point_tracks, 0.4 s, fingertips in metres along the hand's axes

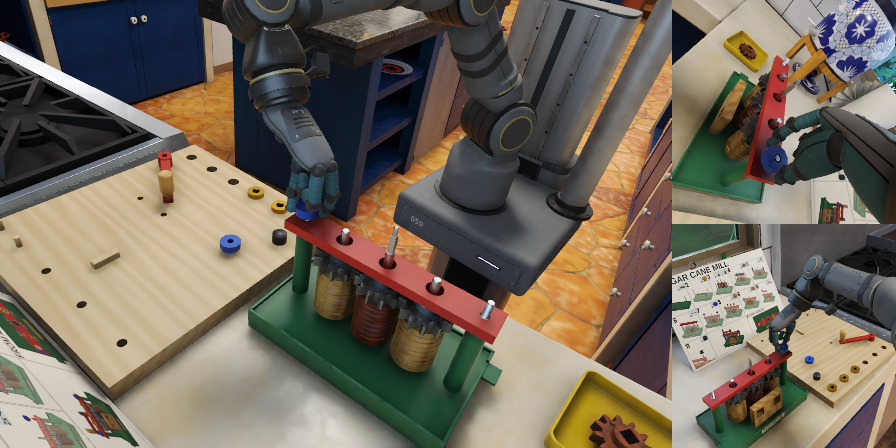R -33 -21 524, -11 79 61, 54 56 -63, 4, tips -1 28 105, 27 52 105, 5 37 62. Base. Camera 471, 11 -79 -61
0: (315.5, 107.0, 0.452)
1: (301.2, 199.5, 0.532)
2: (311.5, 210.6, 0.517)
3 thumb: (-0.001, 0.028, 0.105)
4 index: (0.027, 0.052, 0.105)
5 middle: (0.005, 0.037, 0.062)
base: (0.000, 0.000, 0.000)

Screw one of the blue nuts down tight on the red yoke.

0: (315.1, 107.3, 0.452)
1: (301.6, 200.5, 0.531)
2: (310.3, 209.8, 0.519)
3 thumb: (0.011, 0.034, 0.103)
4 index: (0.019, 0.044, 0.102)
